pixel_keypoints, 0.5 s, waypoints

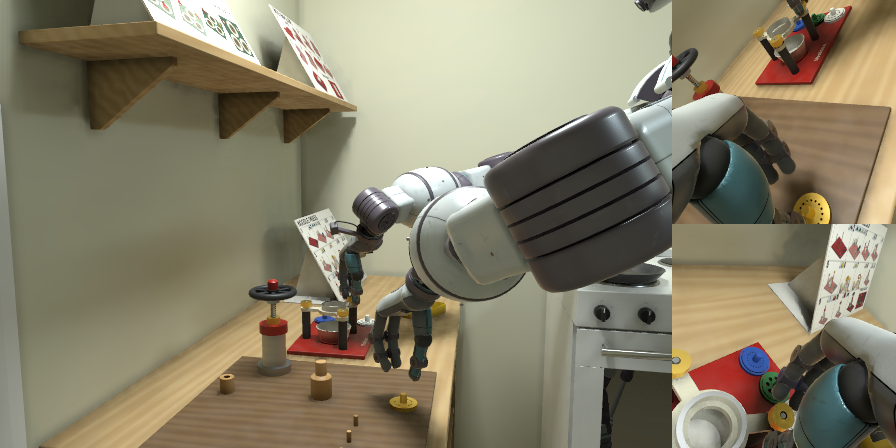R 43 177 1397, 1 99 12, -25 -11 96, 34, tips 22 31 153, 33 85 154, 9 85 154. L 120 253 999, 0 99 11, 59 9 -80, 40, tips 21 -28 153, 34 -88 154, 9 -88 154. Base. Camera 457, -1 -99 -12

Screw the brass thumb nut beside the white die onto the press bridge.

R516533501523606508509601493t499500500i500500500m500499500 L566610500t500500500i500501500m500500500 B500500500
